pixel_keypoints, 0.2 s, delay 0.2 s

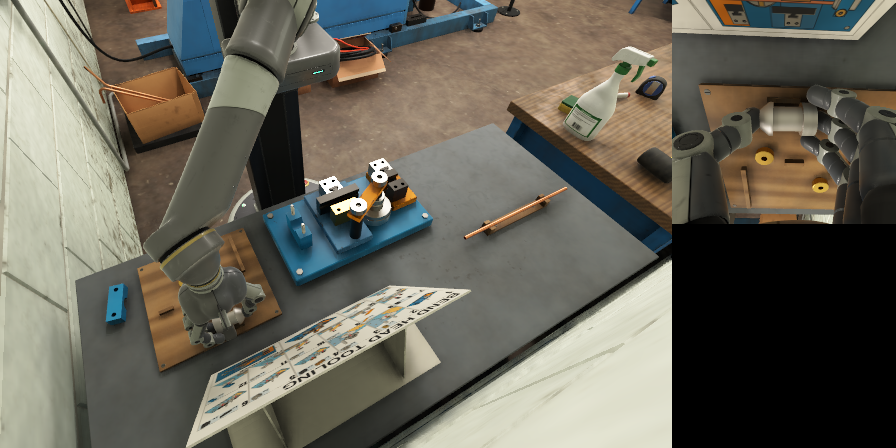R -220 193 707, -2 59 81, -89 36 -29, 53, tips 0 -35 174, 30 32 177, 0 41 178, -30 32 177. Base. Camera 729, 2 -59 -81

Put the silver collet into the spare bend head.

R388557472416593473389611479t500517496i500491499m500481497r500491499 B500500500
